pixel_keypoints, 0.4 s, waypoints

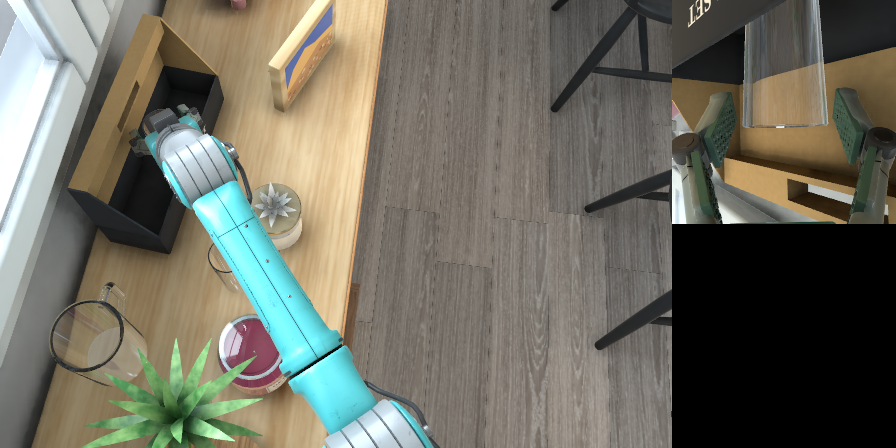R -265 -149 982, -43 -37 82, -84 50 -21, 68. Camera 960, 1 -39 -92

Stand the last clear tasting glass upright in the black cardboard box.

R355398422363339432305386429
